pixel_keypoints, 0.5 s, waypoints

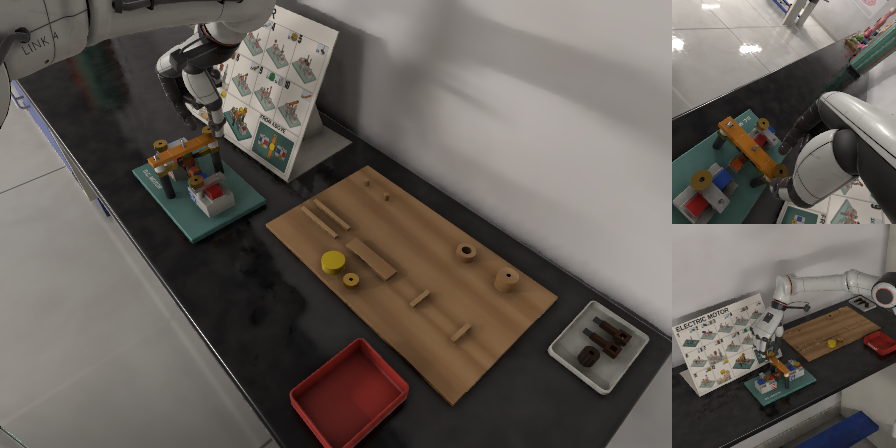R -255 -185 837, 1 68 74, -82 -41 39, 22, tips 13 33 177, 22 91 178, 9 62 105, -14 57 93, -31 55 84. Base. Camera 606, -1 -69 -73

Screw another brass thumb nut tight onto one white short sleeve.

R355264496377359498364350494t509509499i500500500m500500500r500500500l501500500 B500500501
